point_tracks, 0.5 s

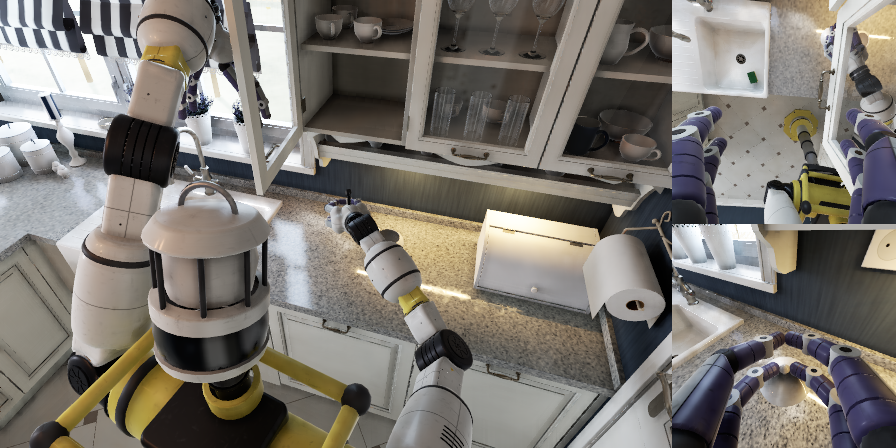R 16 -61 1658, -23 -24 94, 97 -18 19, 0, tips 29 -9 234, 29 13 235, -29 22 235, -29 -20 235. L -323 -321 1140, 2 76 64, 97 15 -21, 202, tips 29 117 235, 29 -117 234, -29 -117 234, -29 117 234. Camera 1206, -1 -77 -64
0: (346.1, 214.6, 1.544)
1: (336.5, 208.7, 1.656)
2: (341.2, 207.9, 1.660)
3: (0.029, -0.009, 0.234)
4: (0.029, 0.013, 0.235)
5: (-0.029, 0.022, 0.235)
6: (-0.029, -0.020, 0.235)
10: (213.8, 68.9, 1.063)
11: (258.4, 115.0, 1.117)
12: (188.3, 107.6, 1.163)
13: (0.029, 0.117, 0.235)
14: (0.029, -0.117, 0.234)
15: (-0.029, -0.117, 0.234)
16: (-0.029, 0.117, 0.234)

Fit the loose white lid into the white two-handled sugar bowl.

0: (376.7, 219.3, 1.511)
1: (366.0, 212.9, 1.624)
2: (370.7, 212.2, 1.627)
3: (0.029, -0.007, 0.233)
4: (0.029, 0.011, 0.234)
5: (-0.029, 0.017, 0.233)
6: (-0.029, -0.016, 0.233)
10: (214.0, 68.9, 1.063)
11: (258.5, 115.2, 1.117)
12: (188.4, 107.5, 1.162)
